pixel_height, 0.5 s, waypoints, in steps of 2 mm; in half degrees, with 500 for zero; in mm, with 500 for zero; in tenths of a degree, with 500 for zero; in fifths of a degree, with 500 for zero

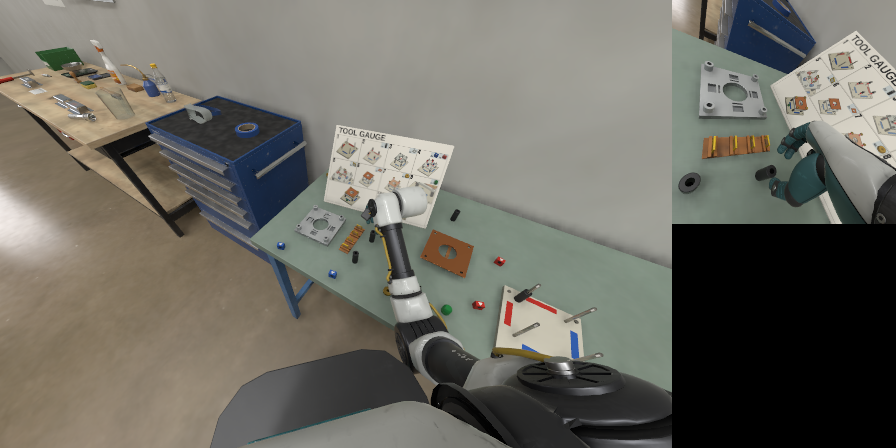R 129 572 496, 0 100 0, -34 0 94, 36, tips 15 21 124, 23 72 125, 7 72 125, -10 41 66, -22 39 60. Base. Head -12 48. Camera 1503, 0 75 66, 100 0 0

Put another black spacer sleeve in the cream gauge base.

R372231449500501499491t500506499i500496499m500496499r500500499l500500499 B500500501
